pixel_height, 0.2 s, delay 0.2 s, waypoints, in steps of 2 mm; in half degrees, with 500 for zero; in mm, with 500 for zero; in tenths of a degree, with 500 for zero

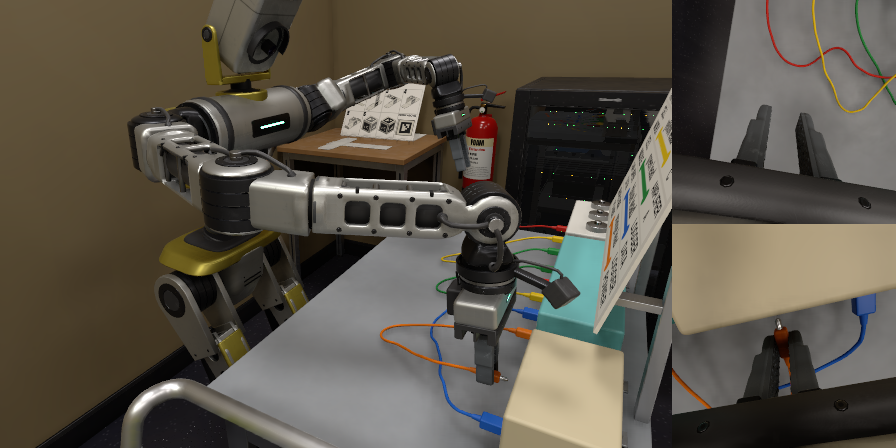R 180 389 476, 8 100 -4, -51 0 -86, 11. L 280 263 1023, 25 96 -14, -51 1 -86, 25. Base. Camera 1292, -1 37 93, 100 3 0

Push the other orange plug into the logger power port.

R492372450500500500489 L462163514 B500500500
